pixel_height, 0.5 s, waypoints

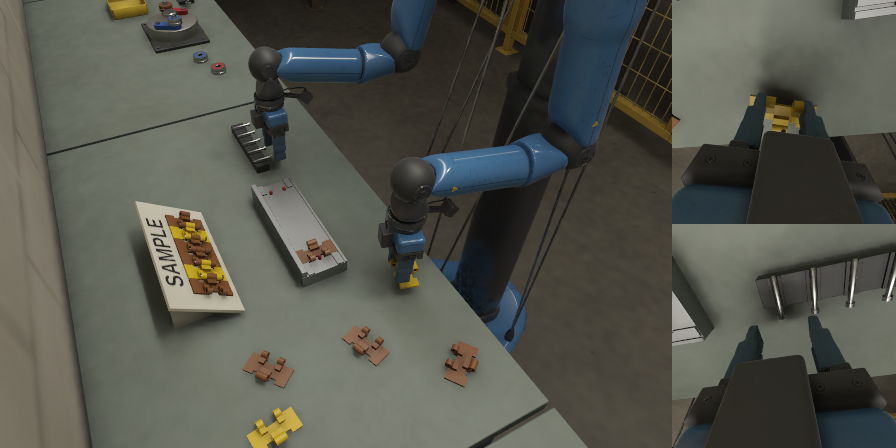R -150 750 1002, 0 100 0, -45 0 89, 58. L 127 753 623, -1 100 0, -17 0 99, 43. Base. Camera 797, 0 71 70, 100 0 0

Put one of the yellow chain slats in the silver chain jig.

R274147047 L373245078500434500490
